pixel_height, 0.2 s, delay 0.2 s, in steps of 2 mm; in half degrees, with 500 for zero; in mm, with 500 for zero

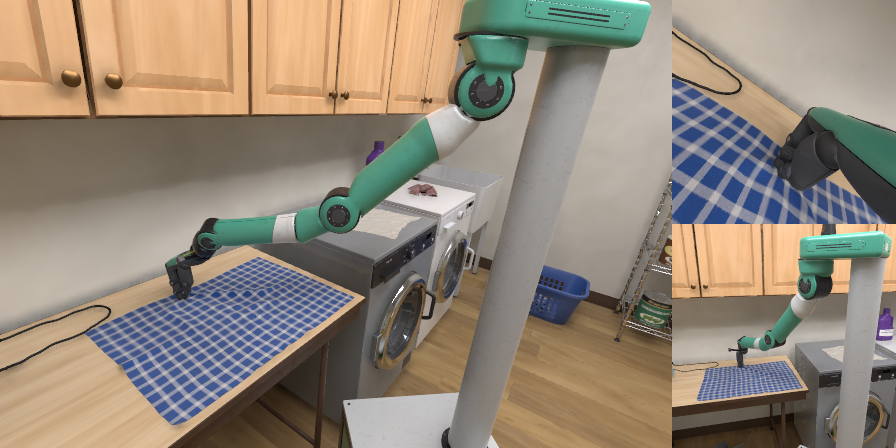R -434 634 978, -2 100 0, -84 -2 54, 0, tips 20 51 152, 31 59 154, 6 58 152. Camera 1393, 3 35 94, 100 -8 0

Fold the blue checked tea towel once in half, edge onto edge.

R182290385500500500500t505528488i497480490m500494497
